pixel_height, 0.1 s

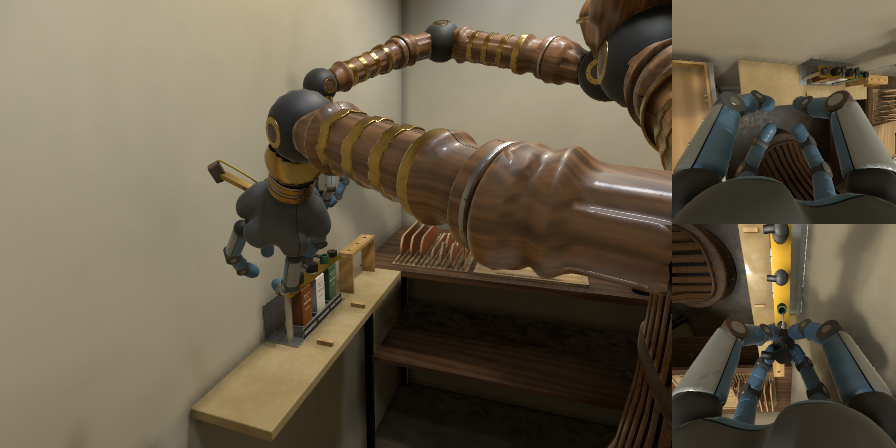R -46 257 1151, -3 100 2, -36 -3 93, 26, tips 0 -23 178, 22 -1 178, 0 22 178, -23 0 178. L -109 254 691, -25 79 56, -32 -61 72, 43, tips 0 31 179, 31 0 179, 0 -31 179, -31 0 179. Base. Camera 552, -1 27 96, 100 4 0

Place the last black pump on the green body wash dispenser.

R321205285500500500485t500508496i487500493m499487493r513500493 L272264297500500500501t500500500i500500500m500500500r500500500 B500500500
